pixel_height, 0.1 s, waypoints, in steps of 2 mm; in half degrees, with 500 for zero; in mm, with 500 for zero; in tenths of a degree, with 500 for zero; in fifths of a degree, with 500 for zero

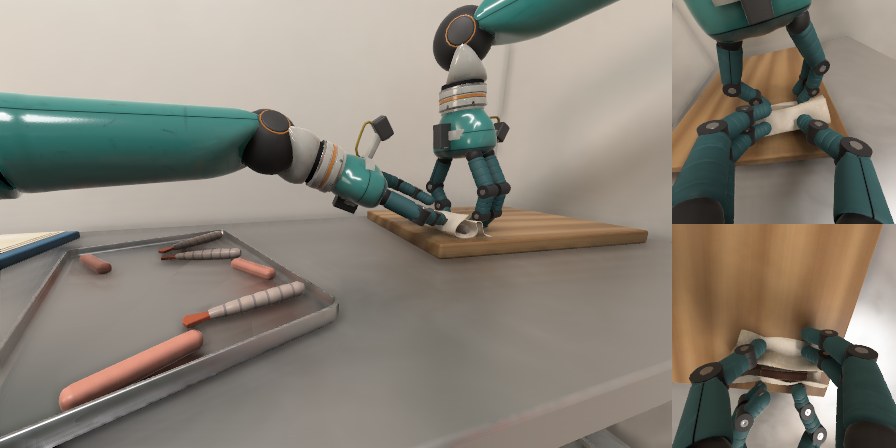R 188 71 390, 10 99 2, 40 -2 -92, 38, tips 0 -28 145, 12 27 146, -12 27 147. L 131 60 374, 89 38 24, 16 24 -96, 28, tips 0 23 146, 12 -22 147, -12 -22 147. Base. Head -18 12. Camera 958, 0 21 98, 100 0 0

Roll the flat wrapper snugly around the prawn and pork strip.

R456218442500501500501t500500500i500500500m500503501 L426210449500500500501t500501500i500500500m500500500 B500500500
